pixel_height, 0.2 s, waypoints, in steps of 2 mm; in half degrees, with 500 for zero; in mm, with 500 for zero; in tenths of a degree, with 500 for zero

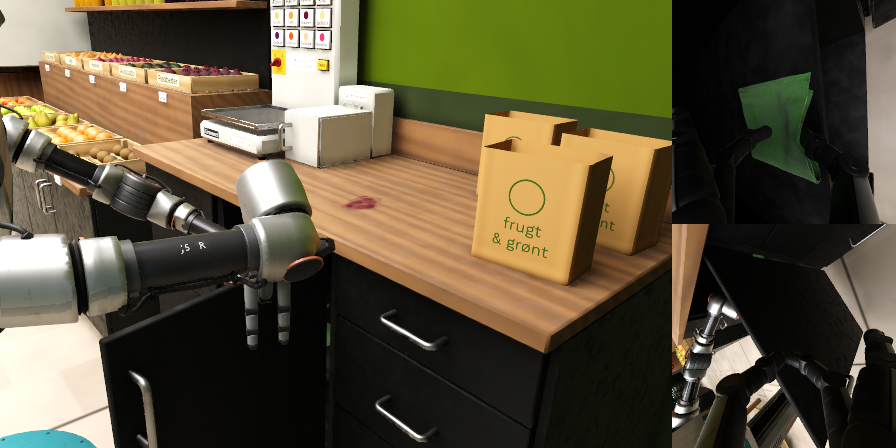R -109 377 753, -16 79 59, 20 61 -76, 0, tips 0 -7 144, 23 91 138, 0 7 146, -23 94 137. L -84 751 1235, 58 78 23, -72 62 -30, 27, tips 0 23 145, 23 -101 131, 0 -21 147, -23 -102 130. Base. Camera 1264, 1 34 94, 100 -2 0

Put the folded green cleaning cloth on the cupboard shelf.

R260283444t500502499i500500500m500496498r500502498 L288330258500500501499t500500501i500499499m500500500r500499499
